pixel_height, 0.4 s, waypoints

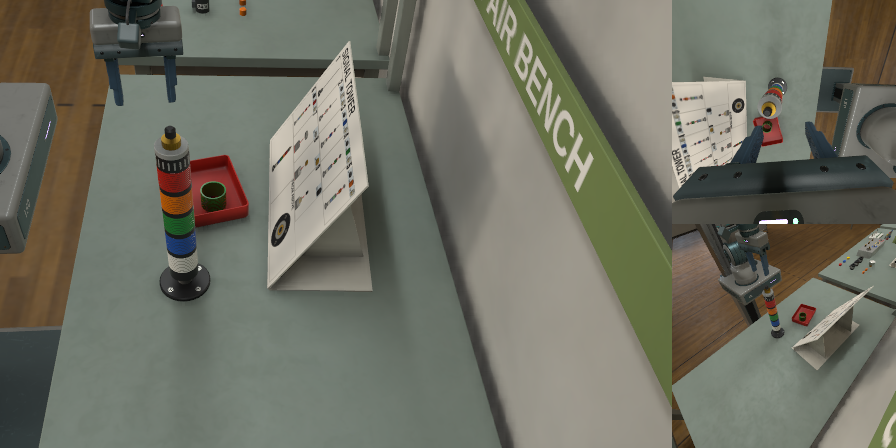R -213 594 808, 0 100 1, -97 0 -23, 60. Base. Camera 1000, 7 72 70, 100 -9 0

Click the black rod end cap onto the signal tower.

R132086413500500500500 B500500500
